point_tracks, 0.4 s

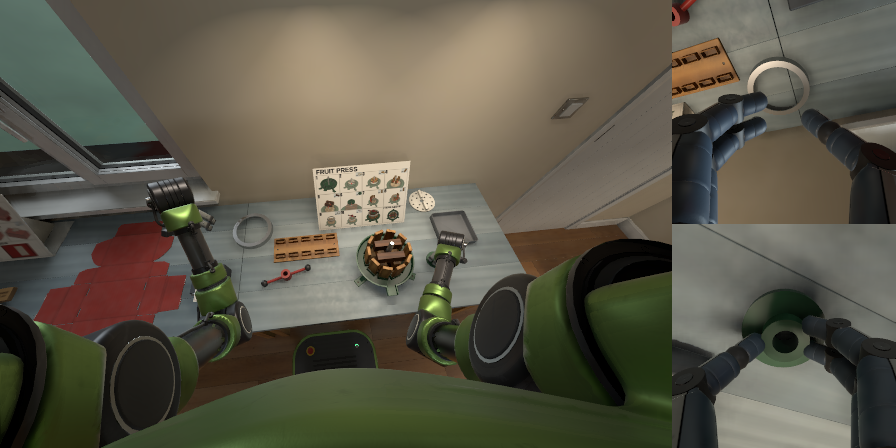R 446 148 986, -3 53 85, -80 49 -34, 30, tips 0 -24 145, 12 23 146, -12 23 146. L -443 -2 741, 4 36 93, -97 -21 13, 28, tips 0 23 145, 12 -22 147, -12 -22 146. Base. Head -6 59. Camera 950, 0 -51 -86
0: (448.8, 244.2, 0.884)
1: (439.9, 253.5, 0.994)
2: (432.5, 259.6, 0.978)
3: (0.000, -0.024, 0.145)
4: (0.012, 0.023, 0.146)
5: (-0.012, 0.023, 0.146)
10: (175.6, 206.9, 0.630)
11: (194.8, 220.8, 0.745)
12: (207.8, 223.9, 0.738)
13: (0.000, 0.023, 0.145)
14: (0.012, -0.022, 0.147)
15: (-0.012, -0.022, 0.146)
base: (0.000, 0.000, 0.000)
head: (-0.101, 1.029)

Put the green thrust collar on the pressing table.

0: (449.0, 244.3, 0.882)
1: (440.6, 253.1, 0.993)
2: (432.0, 260.2, 0.974)
3: (0.000, -0.029, 0.144)
4: (0.012, 0.028, 0.146)
5: (-0.012, 0.028, 0.146)
10: (206.6, 211.6, 0.629)
11: (224.2, 225.5, 0.743)
12: (232.8, 229.9, 0.734)
13: (0.000, 0.019, 0.145)
14: (0.012, -0.018, 0.147)
15: (-0.012, -0.018, 0.147)
